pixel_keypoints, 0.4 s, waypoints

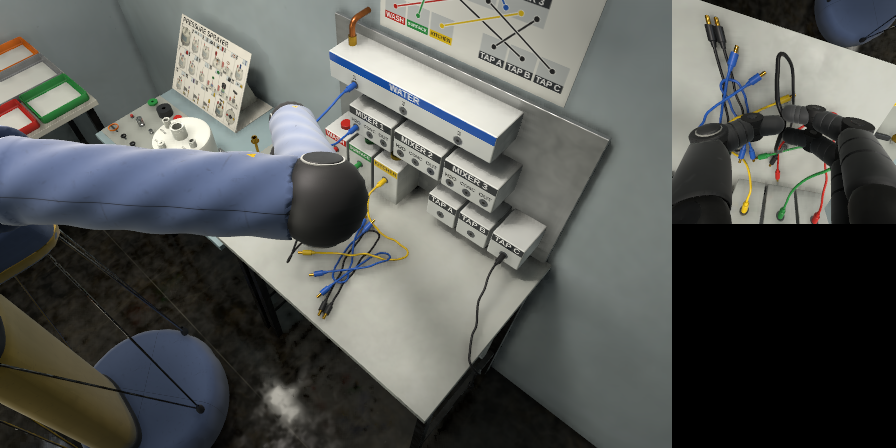R -92 10 1277, 6 60 80, -84 -40 36, 0, tips 0 -11 159, 15 7 161, -15 9 161. Base. Camera 1961, -6 -60 -80

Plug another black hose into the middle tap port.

R466437367475490378467485377t500507496i500494497m500495497 B500500500
